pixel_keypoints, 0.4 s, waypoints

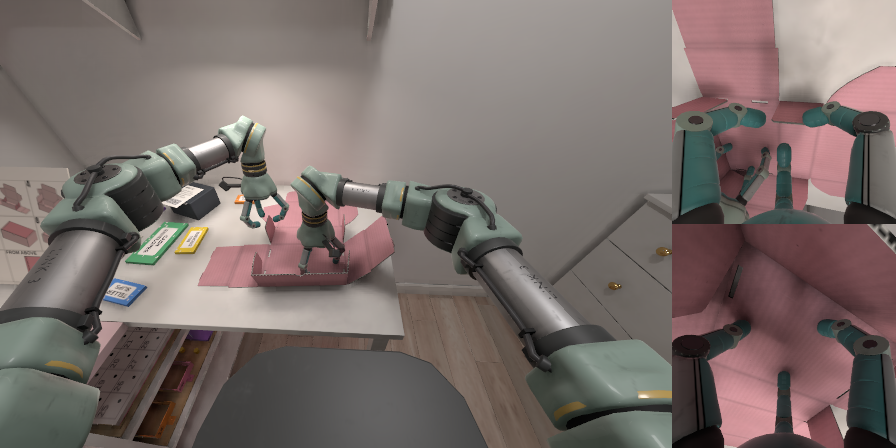R -52 101 638, -2 75 66, -100 1 -3, 84, tips 0 -50 146, 43 25 147, -44 25 147. L -207 -7 666, 0 83 55, -52 -47 71, 44, tips 0 31 132, 26 -15 132, -26 -15 132. Base. Camera 517, 0 -75 -67

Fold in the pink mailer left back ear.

R478511511500555509461556511t500500500i501504501m497502501 L423448523427495524434513517t500500501i500500501m500500501 B500500500
